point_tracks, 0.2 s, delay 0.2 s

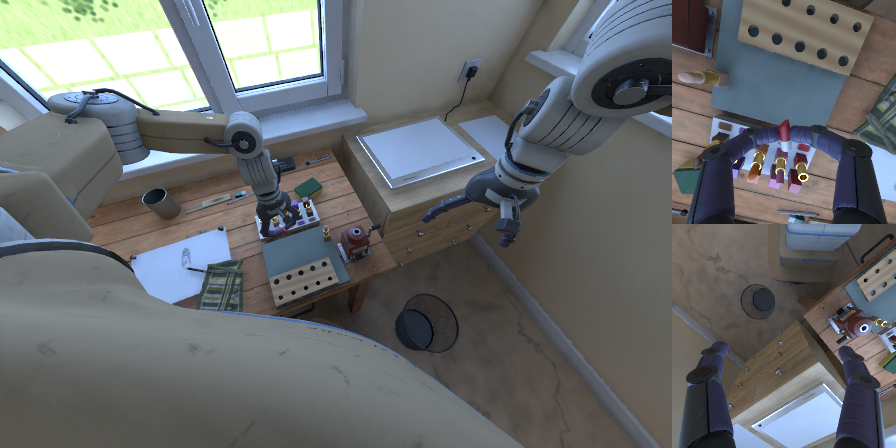R 255 10 442, 0 54 84, -93 -31 20, 126, tips 0 -74 146, 0 74 147. L -152 21 667, 7 60 80, -76 55 -35, 7, tips 0 13 129, 0 -11 130. Base. Camera 677, 0 -54 -84
0: (502.4, 187.2, 0.341)
1: (504.2, 240.4, 0.427)
2: (426.8, 216.7, 0.457)
3: (0.000, -0.074, 0.146)
4: (0.000, 0.074, 0.147)
10: (272.1, 202.9, 0.572)
11: (280.0, 232.6, 0.663)
12: (287.7, 227.5, 0.672)
13: (0.000, 0.013, 0.129)
14: (0.000, -0.011, 0.130)
base: (0.000, 0.000, 0.000)

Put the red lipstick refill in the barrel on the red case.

0: (502.3, 187.3, 0.341)
1: (504.0, 240.4, 0.427)
2: (426.7, 216.7, 0.457)
10: (260.1, 198.9, 0.577)
11: (277.3, 230.8, 0.659)
12: (281.9, 226.1, 0.667)
13: (0.000, 0.011, 0.128)
14: (0.000, -0.006, 0.127)
